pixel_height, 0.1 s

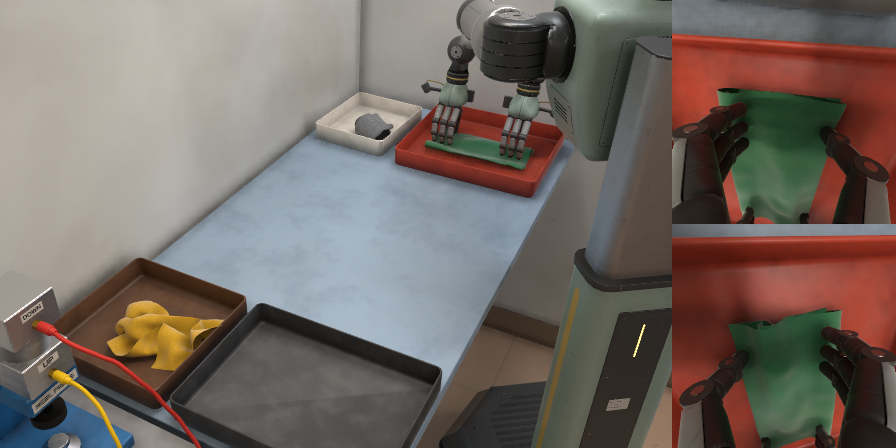R 491 901 1691, -10 98 -18, -46 -21 -86, 82, tips 0 -50 145, 23 50 147, 0 50 147, -23 50 147. L 320 902 1779, -8 99 -14, 47 16 87, 83, tips 0 51 145, 23 -50 147, 0 -49 147, -23 -49 147. Base. Camera 933, 0 56 83, 100 0 0

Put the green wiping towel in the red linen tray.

R516146030499500500504t500497500i500500500m500500500r500500500 L448132028500500500503t500503500i500500500m500499500r500500500 B500500500
